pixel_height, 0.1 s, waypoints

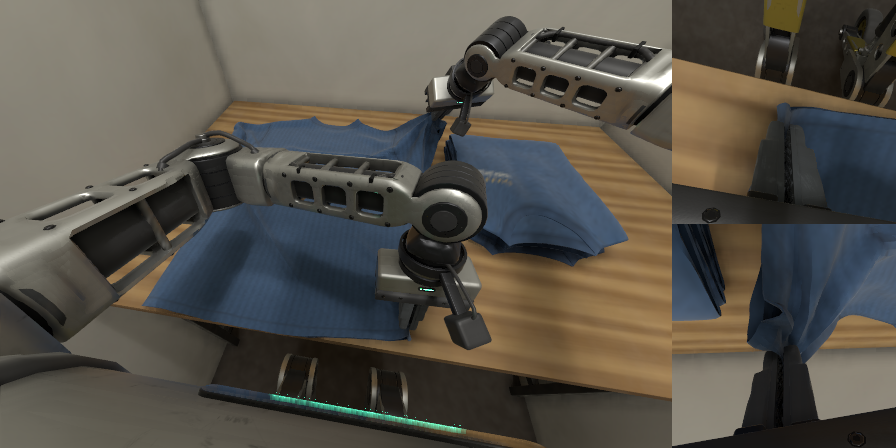R 246 270 545, 5 77 63, -99 10 -5, 2. L 108 357 97, 2 97 -24, -99 6 14, 3. Base. Head 8 52. Camera 400, 0 79 61, 100 0 0

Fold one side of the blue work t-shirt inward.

R433112133502493496501 L406318047499500498498 E499496
